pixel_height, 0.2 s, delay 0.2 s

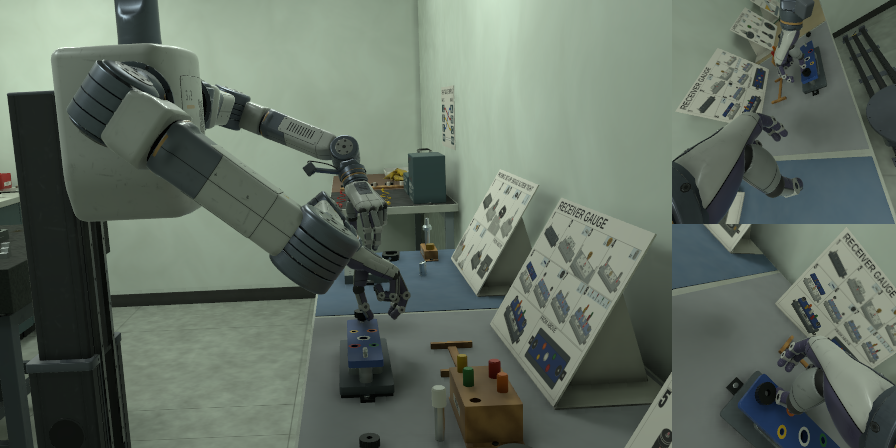R 62 393 1322, 0 100 -1, 98 0 21, 31, tips 10 28 123, 24 74 125, 6 74 125, -10 40 66, -22 39 60. L 46 312 1613, 0 100 0, -41 0 91, 68, tips 15 -5 124, 23 -88 125, 6 -88 125, -10 -40 65, -22 -39 59. Base. Camera 475, -1 16 99, 100 5 0

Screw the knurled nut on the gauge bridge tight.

R368309082500474500512t505487501m500501500l500500499 L362241163500500500499t500500500i500500500m500500500r500500500l500500499 B500500500
